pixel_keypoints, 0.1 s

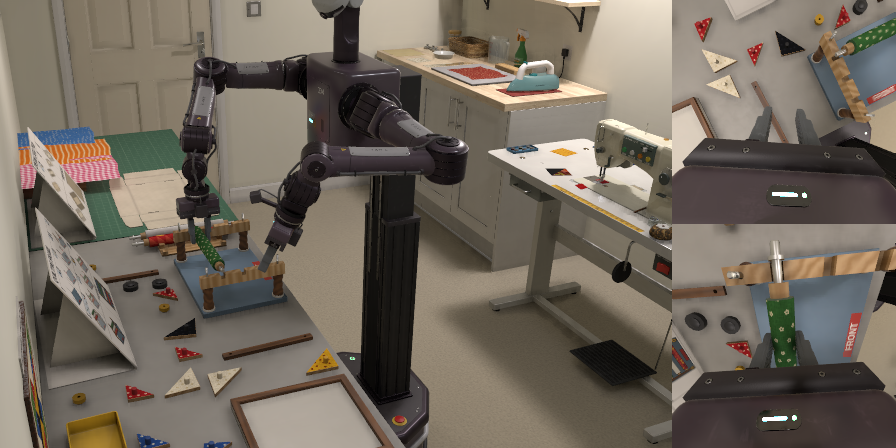R -380 39 2052, 0 92 38, 91 -15 38, 31. L -165 89 1714, -43 80 42, 12 -41 91, 34. Base. Camera 997, 1 -91 -41

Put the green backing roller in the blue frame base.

R361461500361521503368519498 L450494500 B500500500
